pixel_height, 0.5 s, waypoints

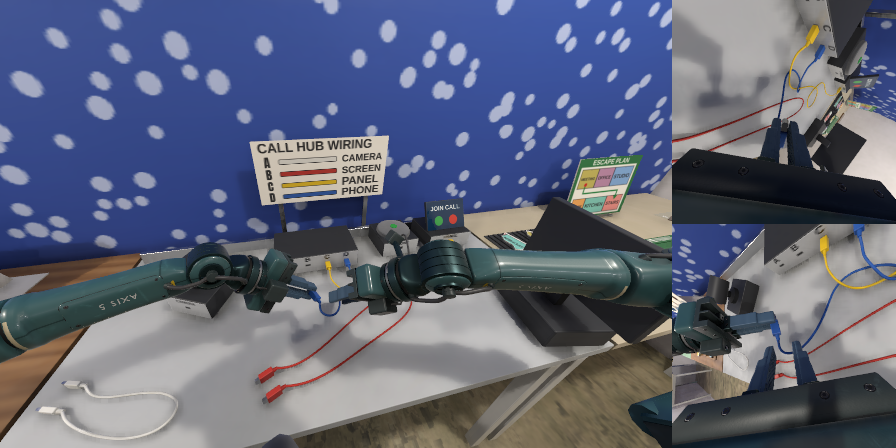R 10 358 298, -67 67 31, 74 57 36, 24. L -61 385 340, 70 65 32, 52 -75 40, 11. Base. Camera 504, 0 53 85, 100 0 0

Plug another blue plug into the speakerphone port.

R337297140 L316292119511515493489
